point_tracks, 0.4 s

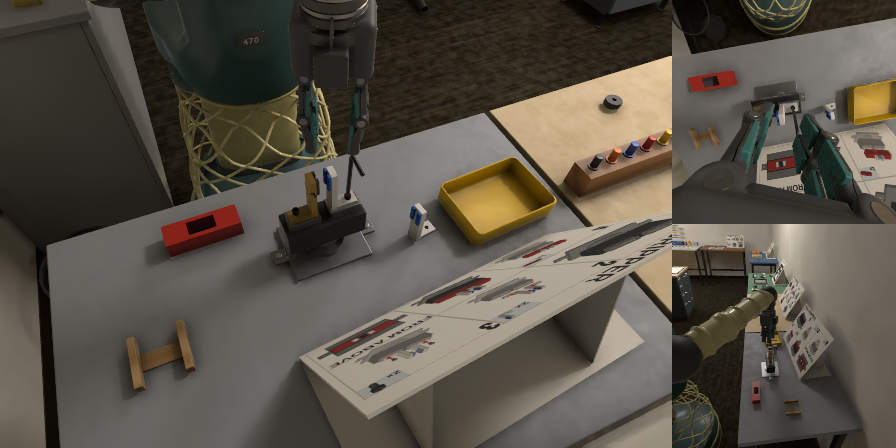R -3 -112 549, -1 59 81, 100 4 -2, 37. Camera 601, 0 -58 -81
0: (332.5, 34.2, 0.452)
1: (308.1, 126.7, 0.550)
2: (356.5, 128.6, 0.548)

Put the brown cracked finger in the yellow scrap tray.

0: (321.3, 39.8, 0.449)
1: (300.2, 127.1, 0.551)
2: (346.1, 138.2, 0.541)
